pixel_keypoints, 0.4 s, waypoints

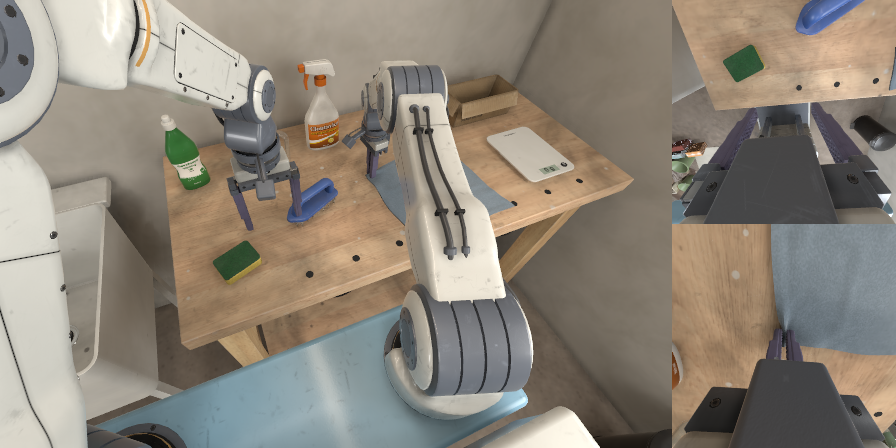R 105 -153 940, 3 58 81, 45 72 -53, 6. L -114 -15 583, 0 60 80, 93 -29 22, 80. Camera 1555, 0 -60 -80

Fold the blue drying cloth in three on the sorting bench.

R547364427540411438546422431 L425414500
